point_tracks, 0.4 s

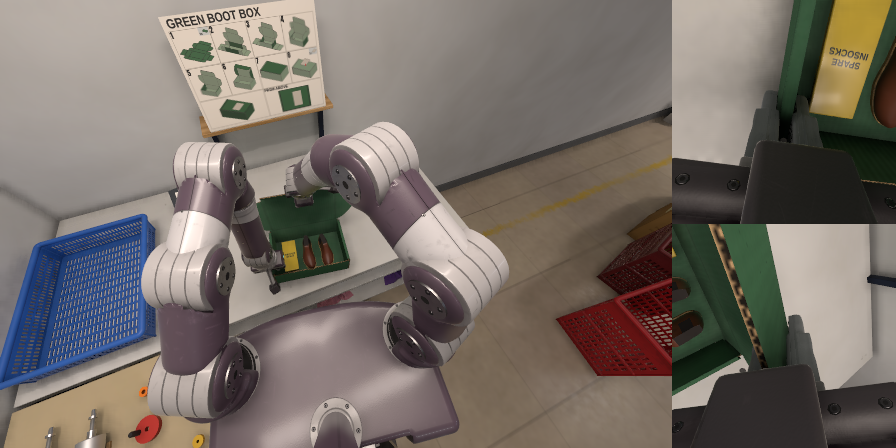R -106 -96 770, -12 0 99, -18 -98 -2, 10. L -210 145 828, -5 32 95, 98 -18 11, 13. Base. Head -11 57. Camera 835, 0 -54 -84
0: (300.6, 187.0, 0.650)
1: (302.2, 197.4, 0.770)
2: (300.5, 188.0, 0.769)
10: (265.3, 259.4, 0.714)
11: (278.1, 264.8, 0.830)
12: (268.1, 266.8, 0.826)
base: (0.000, 0.000, 0.000)
head: (-0.199, 0.999)

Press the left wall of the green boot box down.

0: (299.7, 181.9, 0.651)
1: (303.3, 201.9, 0.768)
2: (299.6, 181.6, 0.772)
10: (265.3, 259.7, 0.714)
11: (276.0, 265.4, 0.828)
12: (270.0, 266.6, 0.826)
